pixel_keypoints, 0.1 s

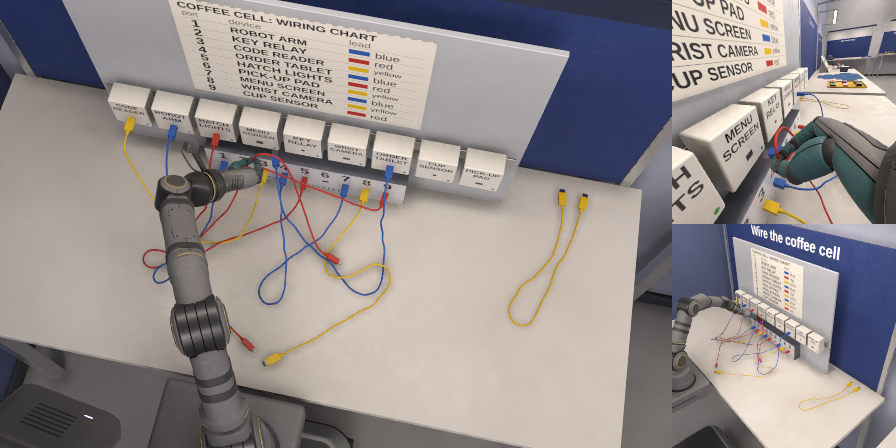R -170 -129 1733, 16 -45 88, 98 19 -8, 0, tips 13 35 103, 14 42 105, 6 38 53. Base. Camera 1755, 0 -37 -93

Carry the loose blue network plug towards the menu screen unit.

R403438500413401500423403500t501508497i502488495m500500500 B500500500
